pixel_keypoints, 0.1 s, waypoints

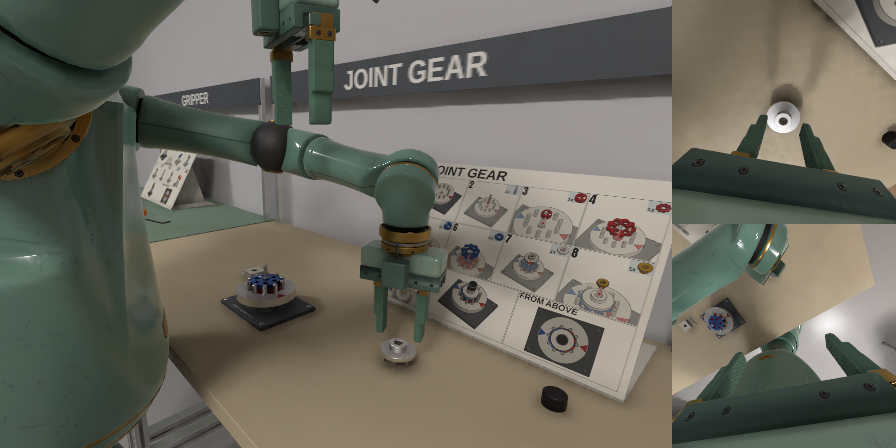R -40 -121 426, 0 97 24, 41 22 -88, 110. L 93 149 564, -1 97 25, 89 12 -43, 46. Base. Camera 338, 0 -97 -24

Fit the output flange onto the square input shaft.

R461154500 L565547507 B500500500
